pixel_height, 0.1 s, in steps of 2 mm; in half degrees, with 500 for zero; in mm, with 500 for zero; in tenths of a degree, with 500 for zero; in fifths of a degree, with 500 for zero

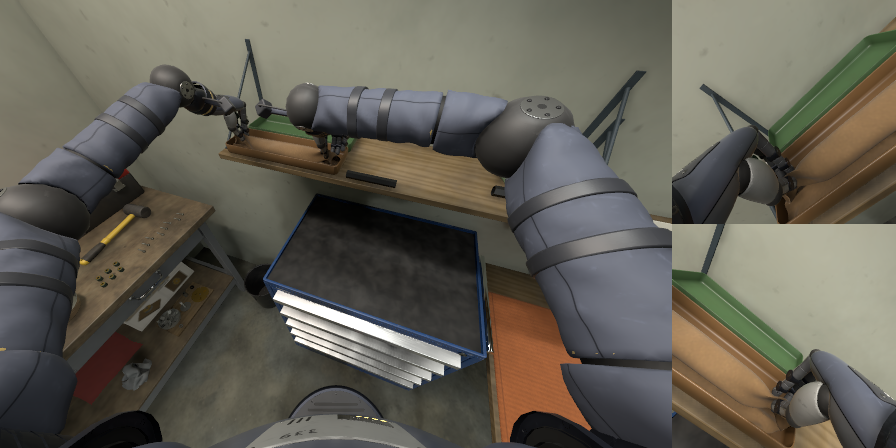R -23 321 547, 6 97 23, 26 -24 93, 0, tips 16 34 125, 23 50 126, 2 49 126, -13 47 122, -28 49 109. L -272 320 638, 0 97 26, -38 24 -90, 1, tips 16 -33 125, 20 -50 125, 5 -49 125, -13 -47 122, -28 -49 109. Base. Head 0 49. Camera 1645, 0 75 66, 100 0 0

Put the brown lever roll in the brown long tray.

R326149663500500500499t503535485i496482492m503492496r500500500l500500500 L242133663500500500499t503469487i499518492m500508496r500500500l500499500 E500500
